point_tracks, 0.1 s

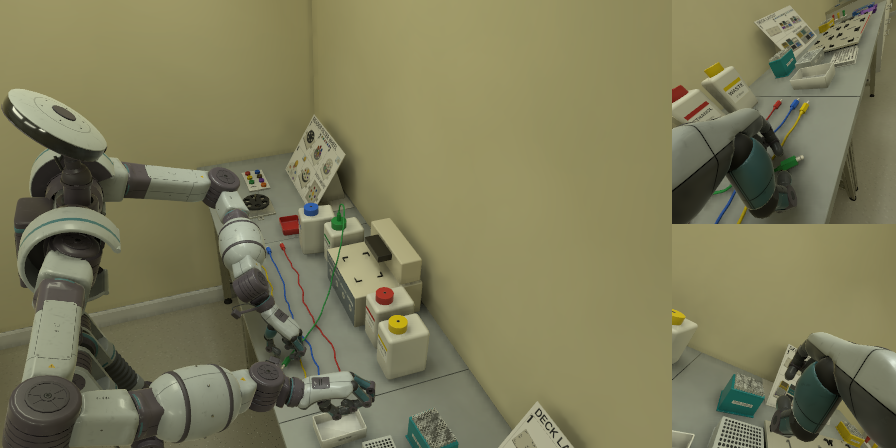R 54 438 1412, 54 67 51, 84 -48 -26, 16, tips 24 32 133, 26 84 135, 9 54 93. L -155 408 1840, 0 88 47, -94 -17 31, 15, tips 24 -33 133, 26 -83 135, 8 -55 93. Base. Camera 1394, 0 -83 -56
0: (330.2, 380.9, 1.350)
1: (351.3, 411.1, 1.416)
2: (364.2, 405.0, 1.407)
3: (0.024, 0.032, 0.133)
4: (0.026, 0.084, 0.135)
5: (0.009, 0.054, 0.093)
10: (283.2, 324.2, 1.783)
11: (279.5, 354.0, 1.845)
12: (289.9, 356.7, 1.834)
13: (0.024, -0.033, 0.133)
14: (0.026, -0.083, 0.135)
15: (0.008, -0.055, 0.093)
base: (0.000, 0.000, 0.000)

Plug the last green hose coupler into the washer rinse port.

0: (330.0, 380.9, 1.350)
1: (351.0, 411.0, 1.416)
2: (364.1, 404.9, 1.407)
3: (0.024, 0.032, 0.134)
10: (283.2, 327.9, 1.786)
11: (278.4, 356.9, 1.850)
12: (288.8, 359.9, 1.839)
15: (0.009, -0.054, 0.093)
